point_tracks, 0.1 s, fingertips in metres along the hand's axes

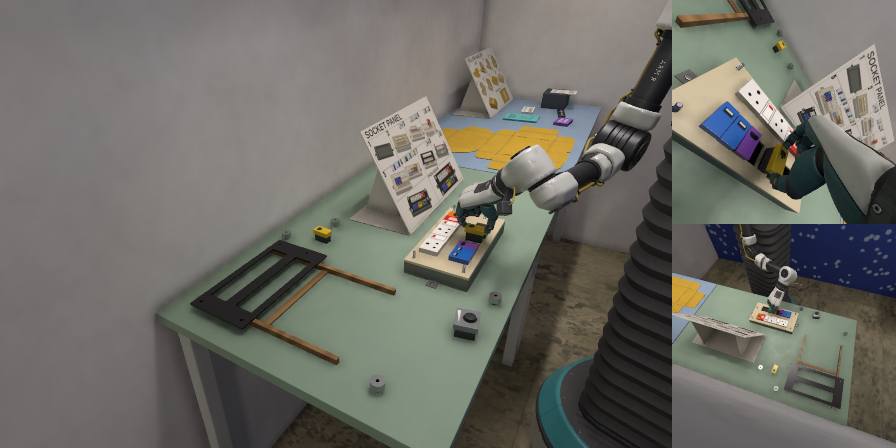R 333 6 1042, 22 68 70, -83 -24 50, 24, tips 14 19 124, 14 73 125, 7 45 63, -10 43 56, -22 41 51. Base. Camera 599, -4 -87 -48
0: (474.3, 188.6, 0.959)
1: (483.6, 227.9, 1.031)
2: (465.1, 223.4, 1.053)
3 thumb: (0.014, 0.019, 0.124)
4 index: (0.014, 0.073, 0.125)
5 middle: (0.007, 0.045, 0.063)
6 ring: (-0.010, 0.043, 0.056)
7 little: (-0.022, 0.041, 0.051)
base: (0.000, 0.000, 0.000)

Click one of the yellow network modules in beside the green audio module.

0: (473.8, 189.9, 0.960)
1: (479.9, 228.2, 1.036)
2: (467.8, 225.2, 1.051)
3 thumb: (0.016, 0.049, 0.115)
4 index: (0.019, 0.042, 0.115)
6 ring: (-0.010, 0.043, 0.055)
7 little: (-0.021, 0.041, 0.052)
